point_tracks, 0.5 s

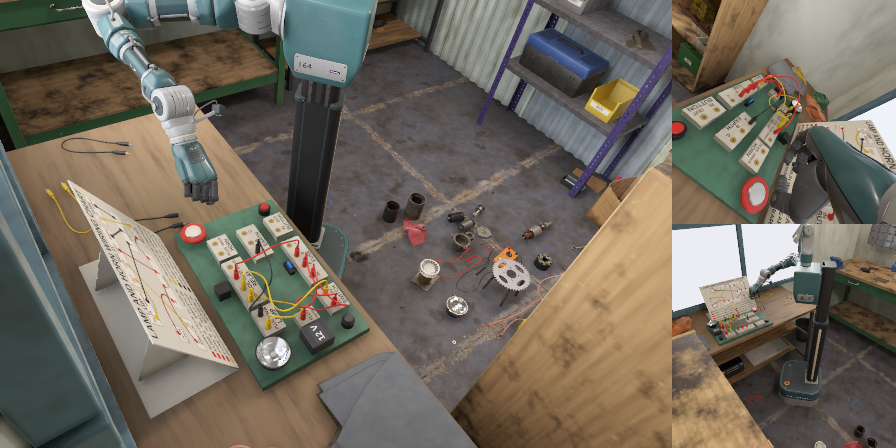R -310 -58 1151, -19 74 65, 63 60 -50, 8, tips 18 30 107, 18 64 108, 6 43 74, -10 41 66, -22 39 60. Base. Camera 1791, 14 -66 -74
0: (202.1, 155.1, 1.074)
1: (198.2, 194.5, 1.158)
2: (204.2, 201.4, 1.144)
3: (0.018, 0.030, 0.107)
4: (0.018, 0.064, 0.108)
5: (0.006, 0.043, 0.074)
6: (-0.010, 0.041, 0.066)
7: (-0.022, 0.039, 0.060)
base: (0.000, 0.000, 0.000)

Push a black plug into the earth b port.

0: (170.9, 155.2, 1.089)
1: (183.2, 188.8, 1.190)
2: (186.0, 196.7, 1.173)
6: (-0.010, 0.040, 0.065)
7: (-0.021, 0.039, 0.059)
